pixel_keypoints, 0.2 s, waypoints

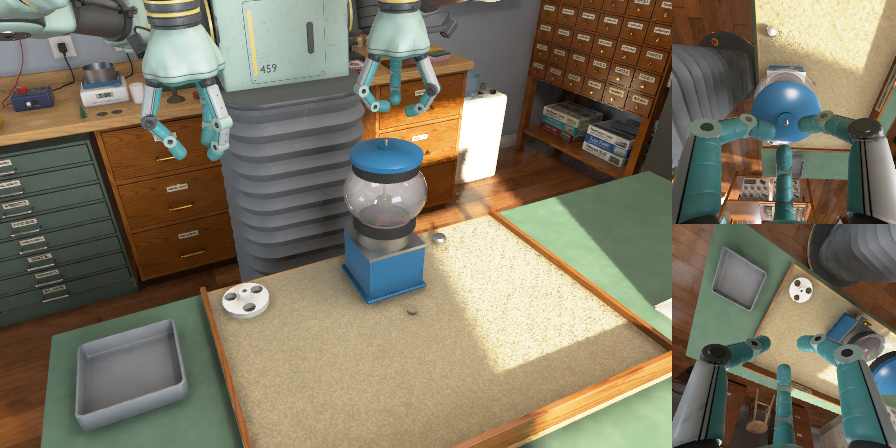R -179 -104 640, 3 84 55, 92 -23 31, 36, tips 0 -26 147, 22 13 147, -22 13 147. L 93 -178 768, 3 83 55, 82 29 -49, 26, tips 0 26 135, 16 -10 128, -16 -9 128. Base. Camera 1393, -3 -84 -55

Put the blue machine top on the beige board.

R346239500341386499386374501i500500500m500500500 L552216488566342482534331493t500501497i506497504m494497504 B500500500
